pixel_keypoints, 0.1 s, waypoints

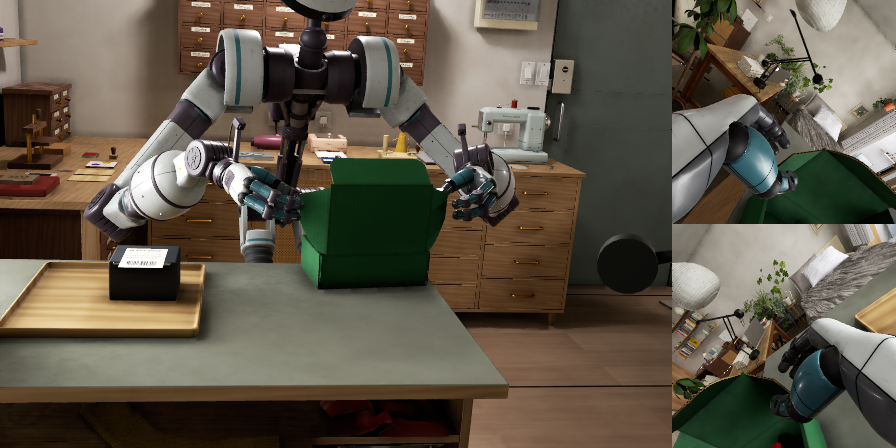R -77 -41 1502, 93 37 -7, -19 29 -94, 38, tips 21 29 153, 30 87 155, 5 87 154. L 233 -44 1587, -74 39 -55, -66 -27 70, 38, tips 21 -29 153, 30 -87 155, 6 -87 154. Base. Camera 1361, 6 -97 -24

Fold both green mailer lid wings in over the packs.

R412437500472465499465476499t500499500m500499500 L642439495596466494616475496t500500500 B500500500
